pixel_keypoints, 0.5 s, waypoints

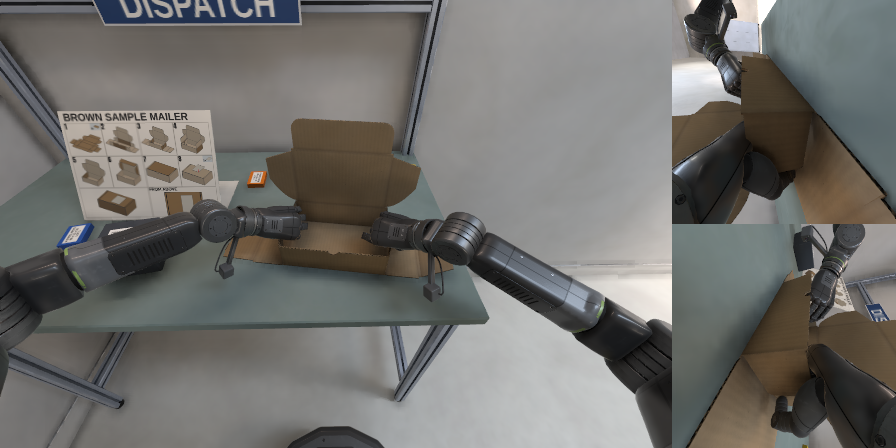R 117 40 654, 7 11 99, -97 -21 9, 14, tips 15 25 107, 18 64 108, 7 44 64, -10 41 59, -22 40 55. L -107 12 684, 13 -3 99, -99 -10 12, 0, tips 16 -34 123, 21 -46 124, 5 -47 123, -12 -48 121, -28 -49 109. Base. Head -1 42. Camera 507, 0 -72 -70

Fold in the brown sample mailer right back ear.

R553513490556523490536516493t501491500i498514499m499501518r500499506l500500503 L443519519453512517464513515t502478491i498513494m500504498r501503499l500500500 B500500500 E500500
